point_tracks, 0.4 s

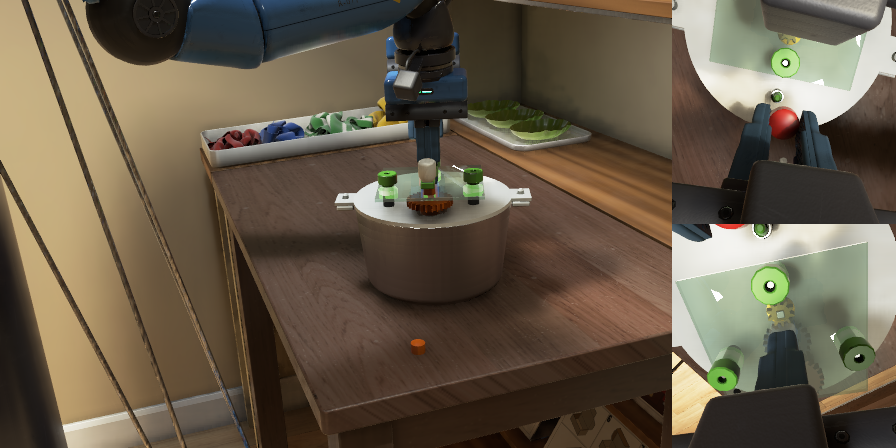R 115 -64 945, 9 91 40, 99 -2 -16, 0. L 121 -127 1028, 4 100 7, -99 3 13, 23. Base. Camera 447, -8 -93 -36
0: (424.7, 74.7, 0.897)
1: (420.3, 171.1, 0.947)
2: (436.6, 170.6, 0.944)
10: (421.5, 38.0, 1.020)
11: (408.7, 129.5, 1.031)
12: (441.0, 127.9, 1.025)
base: (0.000, 0.000, 0.000)

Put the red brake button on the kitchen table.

0: (424.9, 72.4, 0.896)
1: (420.2, 169.0, 0.946)
2: (436.6, 168.5, 0.943)
10: (399.3, 70.9, 1.106)
11: (400.2, 154.7, 1.113)
12: (413.8, 153.3, 1.114)
